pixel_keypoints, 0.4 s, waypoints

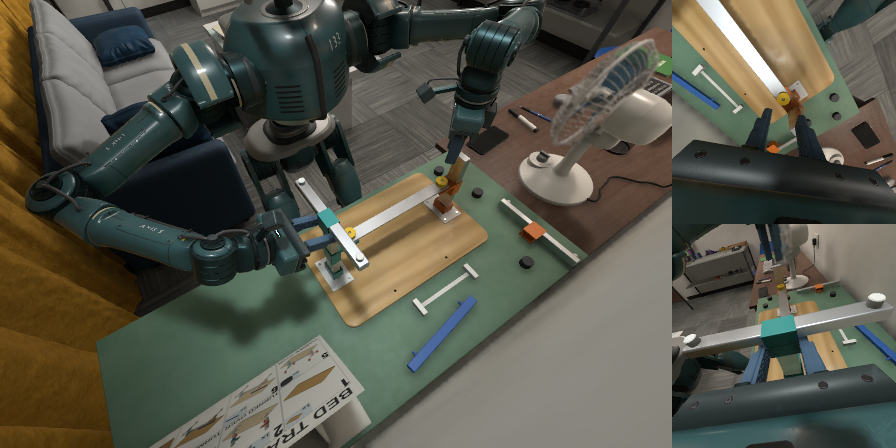R -18 9 575, 80 -22 56, 54 69 -49, 38. L 243 -152 630, 3 55 84, 30 -80 51, 34. Base. Camera 697, -4 -55 -83

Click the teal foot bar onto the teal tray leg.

R432532508487502492492513524 L634314500 B500500500
